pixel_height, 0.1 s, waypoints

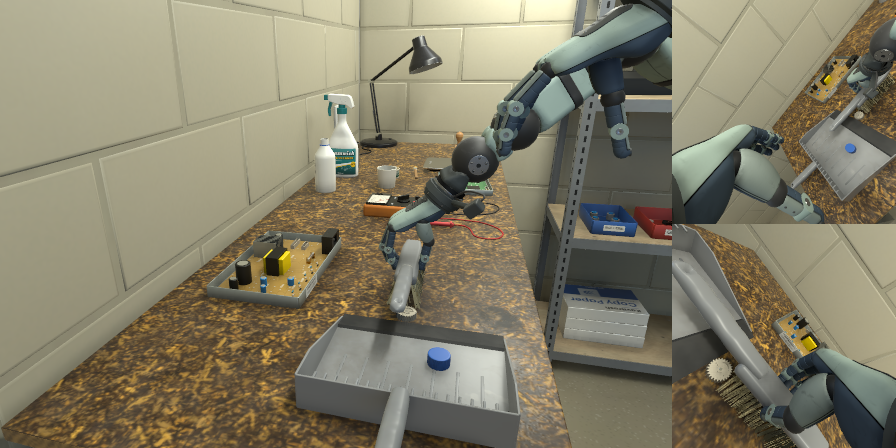R 112 332 697, -1 100 -2, -98 0 20, 30, tips 10 15 104, 15 57 105, 3 57 105, -12 57 103. L 205 82 419, -1 100 0, 96 1 -27, 81, tips 13 10 103, 18 -89 104, 3 -89 105, -11 -90 102. Camera 394, -1 35 94, 100 2 0

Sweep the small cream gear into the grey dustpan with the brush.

R404264063500500500484t505542482i501475490m501489496r502494498 L561144312499500499500
